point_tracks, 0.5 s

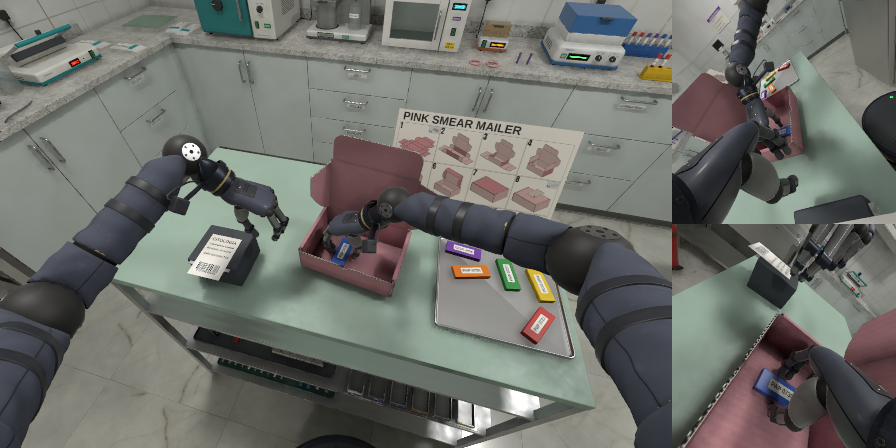R 17 68 770, 0 66 76, -92 -30 26, 46, tips 15 17 125, 24 77 126, 7 77 126, -10 42 58, -22 40 52. L -157 20 668, 5 66 75, -100 -2 9, 30, tips 15 -24 124, 24 -69 125, 6 -69 125, -10 -40 66, -21 -39 59. Base. Head 0 49. Camera 1515, 0 -66 -75
0: (342.5, 218.5, 0.679)
1: (353.7, 254.0, 0.762)
2: (329.8, 245.8, 0.779)
3: (0.015, 0.017, 0.125)
4: (0.024, 0.077, 0.126)
5: (0.007, 0.077, 0.126)
6: (-0.010, 0.042, 0.058)
7: (-0.022, 0.040, 0.052)
10: (250.0, 191.9, 0.578)
11: (253.2, 231.6, 0.670)
12: (275.2, 232.1, 0.666)
13: (0.015, -0.024, 0.124)
14: (0.024, -0.069, 0.125)
15: (0.006, -0.069, 0.125)
16: (-0.010, -0.040, 0.066)
17: (-0.021, -0.039, 0.059)
base: (0.000, 0.000, 0.000)
head: (0.002, 0.854)

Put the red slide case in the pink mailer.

0: (342.6, 216.4, 0.674)
1: (354.7, 252.6, 0.756)
2: (329.0, 243.8, 0.774)
3: (0.016, 0.015, 0.124)
4: (0.024, 0.080, 0.126)
5: (0.007, 0.080, 0.126)
6: (-0.010, 0.040, 0.065)
7: (-0.022, 0.040, 0.058)
10: (250.1, 191.9, 0.578)
11: (253.2, 231.6, 0.670)
12: (275.4, 232.2, 0.666)
13: (0.015, -0.024, 0.125)
head: (0.003, 0.852)
